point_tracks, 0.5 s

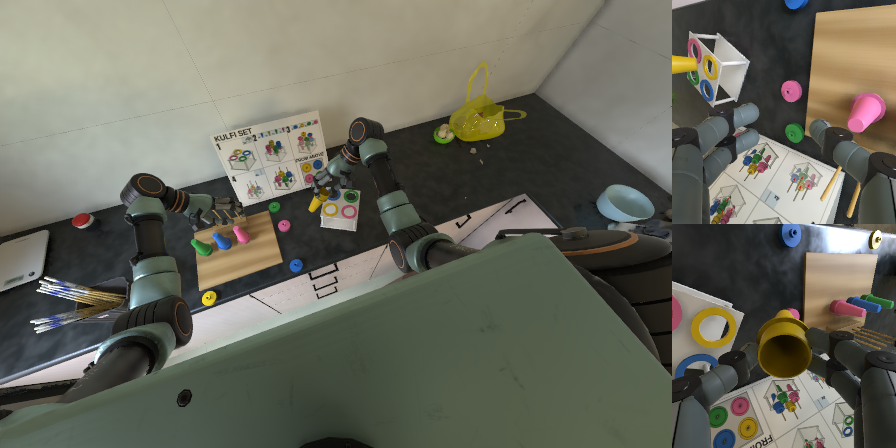R -40 -105 738, -51 56 65, -78 3 -63, 33, tips 0 -27 145, 12 24 147, -12 23 147. L -325 -25 719, 56 21 80, -76 52 39, 40, tips 0 29 146, 12 -28 147, -12 -28 147. Base. Head -20 61. Camera 832, 0 -48 -88
0: (342.2, 164.5, 0.660)
1: (329.2, 191.6, 0.755)
2: (316.1, 190.5, 0.721)
3: (0.000, -0.027, 0.145)
4: (0.012, 0.024, 0.147)
5: (-0.012, 0.023, 0.147)
10: (194.1, 204.9, 0.623)
11: (228.5, 220.2, 0.731)
12: (239.4, 210.2, 0.707)
13: (0.000, 0.029, 0.146)
14: (0.012, -0.028, 0.147)
15: (-0.012, -0.028, 0.147)
base: (0.000, 0.000, 0.000)
head: (-0.340, 1.070)

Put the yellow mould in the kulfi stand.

0: (336.0, 161.9, 0.655)
1: (332.1, 187.9, 0.760)
2: (321.8, 189.6, 0.745)
3: (0.000, -0.016, 0.142)
4: (0.012, 0.015, 0.145)
5: (-0.012, 0.015, 0.145)
10: (200.2, 200.0, 0.635)
11: (221.6, 220.8, 0.744)
12: (237.1, 213.2, 0.738)
15: (-0.012, -0.027, 0.146)
